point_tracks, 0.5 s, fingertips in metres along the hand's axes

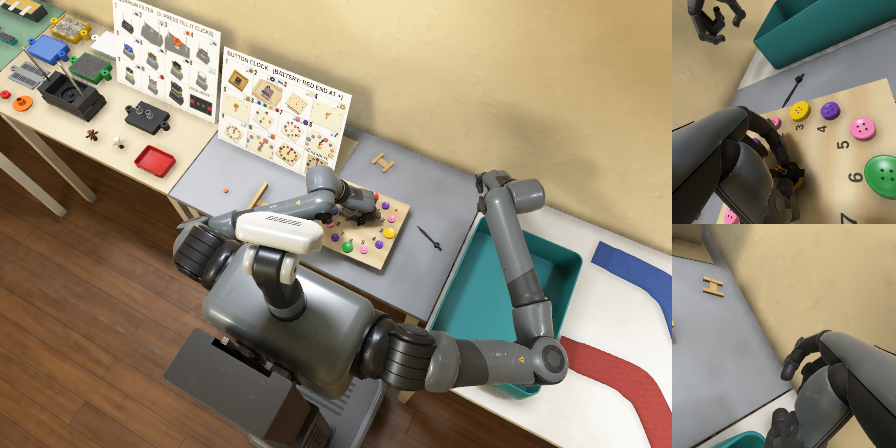R 400 -66 1290, 3 45 89, -9 -89 45, 18, tips 17 22 108, 26 70 109, 6 44 75, -13 40 66. L 74 -15 1382, 3 45 89, -99 11 -2, 7, tips 17 -29 108, 25 -60 109, 6 -45 63, -14 -42 56. Base. Camera 1283, -4 -45 -89
0: (496.1, 174.1, 1.183)
1: (486.0, 204.5, 1.281)
2: (482.7, 192.2, 1.299)
3 thumb: (0.017, 0.022, 0.108)
4 index: (0.026, 0.070, 0.109)
5 middle: (0.006, 0.044, 0.075)
6 ring: (-0.013, 0.040, 0.066)
10: (361.4, 196.9, 1.274)
11: (356.0, 218.3, 1.381)
12: (365.5, 217.2, 1.382)
13 thumb: (0.017, -0.029, 0.108)
14 index: (0.025, -0.060, 0.109)
15 middle: (0.006, -0.045, 0.063)
16 ring: (-0.014, -0.042, 0.056)
base: (0.000, 0.000, 0.000)

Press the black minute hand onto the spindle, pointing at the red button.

0: (497.4, 174.6, 1.182)
1: (487.2, 205.1, 1.280)
2: (483.8, 192.6, 1.298)
10: (361.4, 196.5, 1.271)
11: (355.0, 218.1, 1.378)
12: (366.6, 216.7, 1.379)
13 thumb: (0.017, -0.026, 0.108)
14 index: (0.025, -0.066, 0.109)
15 middle: (0.006, -0.044, 0.073)
16 ring: (-0.013, -0.040, 0.066)
